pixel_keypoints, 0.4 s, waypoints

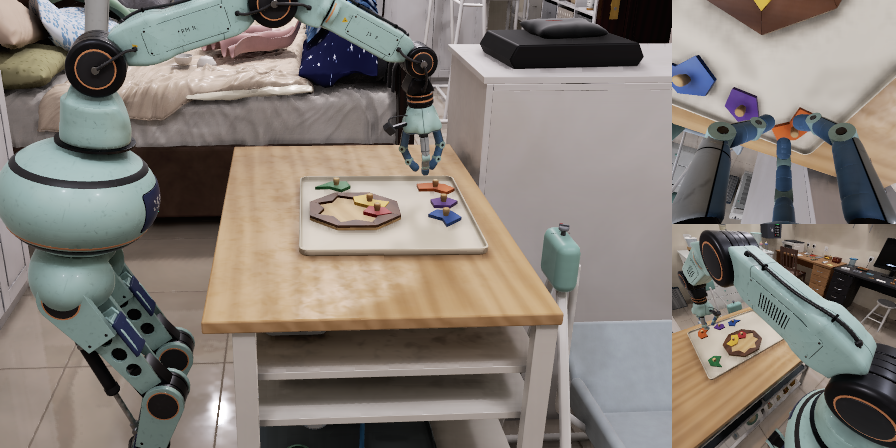R 205 -135 1841, 10 90 43, -2 -43 90, 25, tips 0 -21 146, 18 10 147, -18 10 146. Base. Camera 661, 1 -92 -39

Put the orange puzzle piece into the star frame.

R594340523597418521600406523t500500500i500500500m500500500 B500500500
